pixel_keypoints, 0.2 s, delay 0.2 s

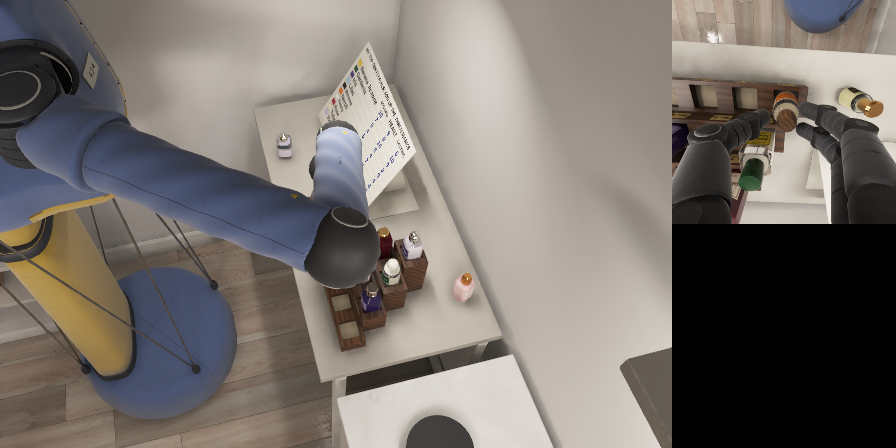R -23 26 1596, -1 56 83, -24 -81 54, 35, tips 0 -30 177, 15 28 177, -15 28 178. Base. Camera 1456, 1 -55 -83

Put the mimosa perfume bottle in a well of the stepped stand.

R490470495493526494488495497t500499500i500501501m500501500
